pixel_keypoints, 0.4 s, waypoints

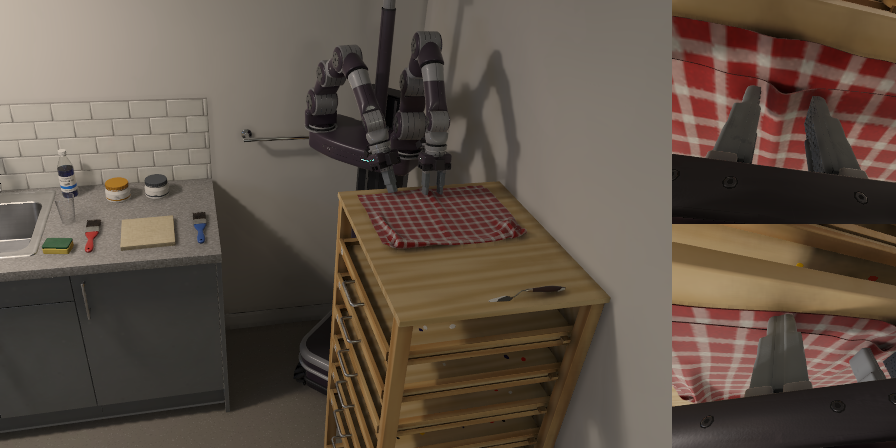R 182 -114 1994, 28 95 12, 77 -29 57, 0. L 312 -109 1989, -2 93 36, 97 -7 23, 39. Camera 1334, 5 -85 -52

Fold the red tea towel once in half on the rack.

R545394500552449499558445502 L598395501
